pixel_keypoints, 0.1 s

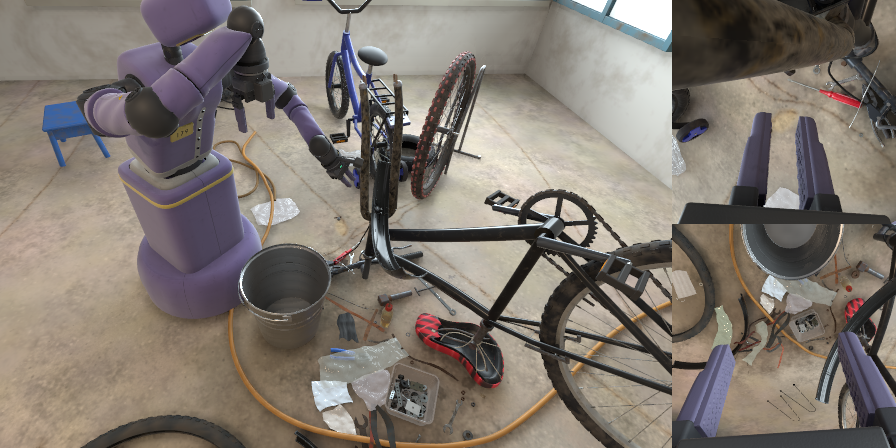R -166 -219 782, -3 73 68, 61 -52 59, 68. L 46 -143 1237, 53 51 67, -49 84 -24, 16. Camera 1158, 3 -73 -68

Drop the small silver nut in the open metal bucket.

R414255500 L492415476509454481514441481
